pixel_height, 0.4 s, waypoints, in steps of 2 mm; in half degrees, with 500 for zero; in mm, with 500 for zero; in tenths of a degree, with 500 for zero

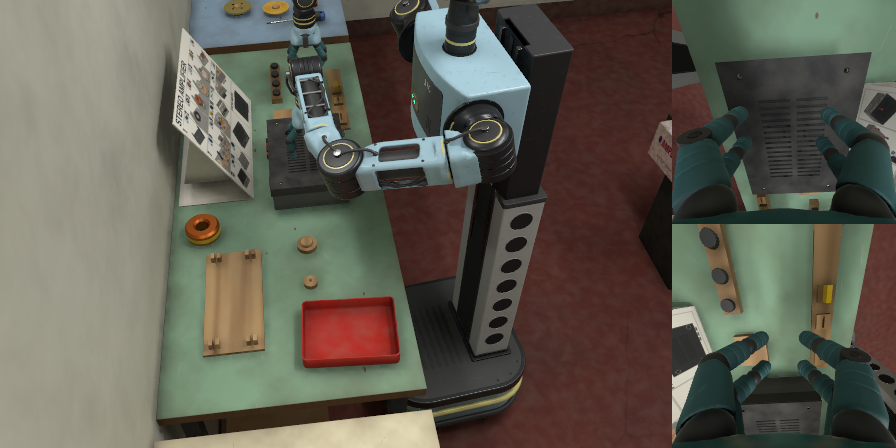R -121 1073 1624, 0 100 0, 100 0 4, 31, tips 18 -23 131, 19 24 131, -19 23 131, -19 -23 131. L -100 1072 1266, 0 100 0, -100 0 -4, 76, tips 19 46 131, 19 -46 131, -19 -46 131, -19 46 131. Base. Camera 2030, -3 73 68, 100 4 0

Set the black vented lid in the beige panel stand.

R307065478500500500501t500499500i500500500m500499500r500500500 L312147479500500500499t500499499i500500500m500499500r500500500 B512580531
